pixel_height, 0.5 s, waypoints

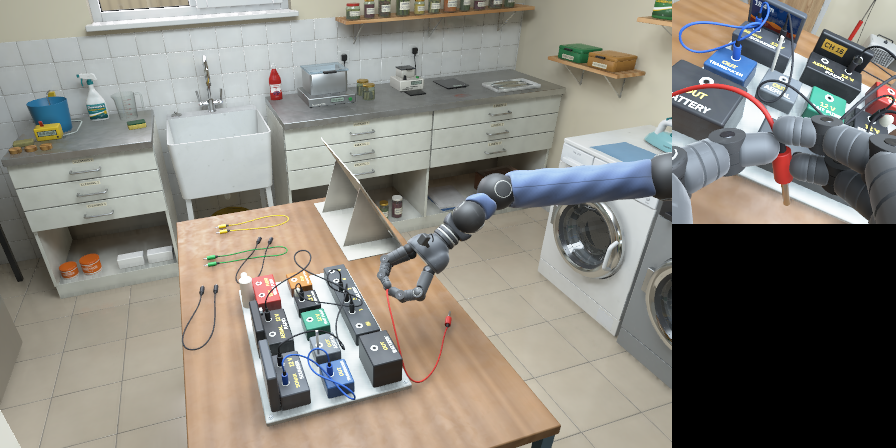R 97 726 944, -77 55 -33, -52 -24 82, 0, tips 0 -15 159, 15 1 159, -15 15 161. Base. Camera 871, -2 50 87, 100 3 0

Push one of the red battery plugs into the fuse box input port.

R358297141442517532499t500514492i500491494m500486493 B500500500
